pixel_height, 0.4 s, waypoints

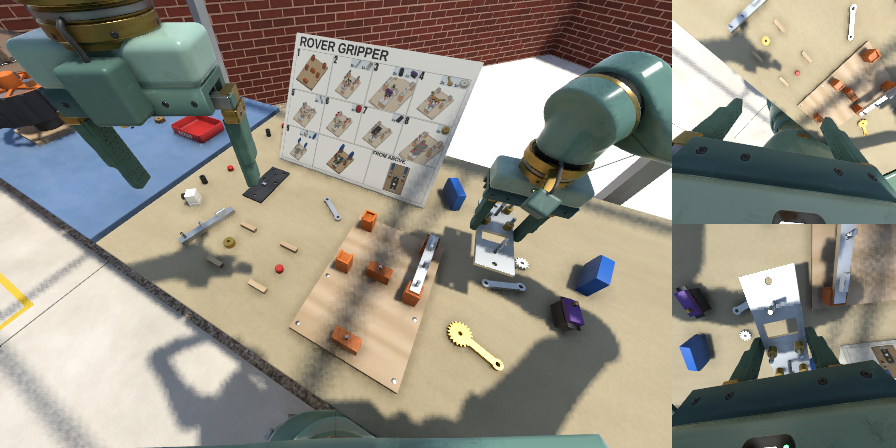R 277 328 254, 1 100 1, -92 0 38, 58. L -150 166 200, 0 100 0, 100 0 2, 110. Base. Camera 432, 0 78 62, 100 0 0

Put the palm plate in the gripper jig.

R421258104499508501487 L193172265500500500500
